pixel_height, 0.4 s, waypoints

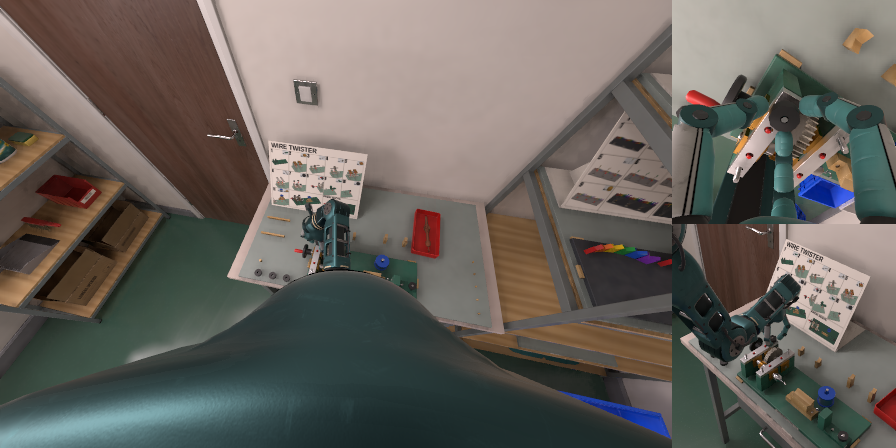R -67 795 378, 1 100 1, 99 0 -14, 34, tips 0 -25 152, 22 13 152, -22 13 152. Base. Camera 919, 0 87 50, 100 0 0

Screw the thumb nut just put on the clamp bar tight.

R318240124500421500502t500499500i501501500m499501500 B500500500
